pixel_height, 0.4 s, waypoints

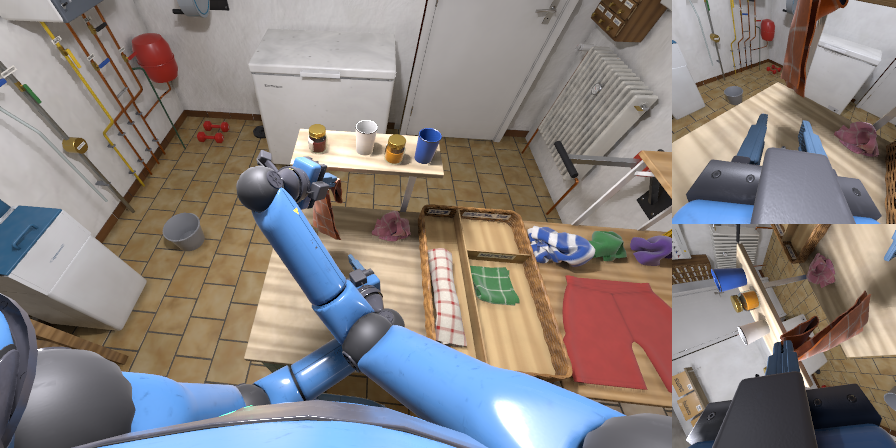R -16 485 474, 48 58 66, -34 82 -47, 2. L 18 717 379, -41 33 85, 90 1 43, 46. Base. Head 6 54. Camera 917, 0 81 58, 100 0 0

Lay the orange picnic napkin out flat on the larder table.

R324178432500504500501 L343256221513481506500 B500500500
